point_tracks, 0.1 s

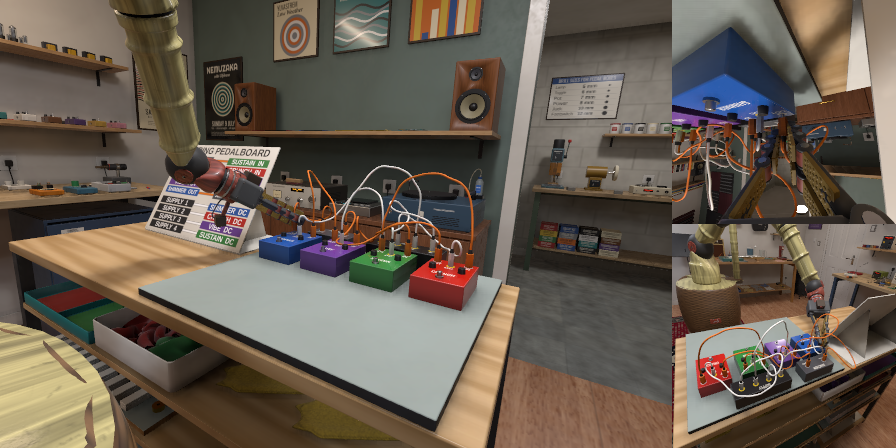R -100 -14 846, 73 39 56, -53 -20 83, 10. Camera 253, 4 -98 -20
0: (253.3, 196.6, 0.779)
1: (297.6, 218.5, 0.834)
2: (292.4, 216.2, 0.859)

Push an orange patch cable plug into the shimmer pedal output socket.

0: (252.9, 204.5, 0.781)
1: (296.1, 225.6, 0.840)
2: (292.7, 224.1, 0.857)
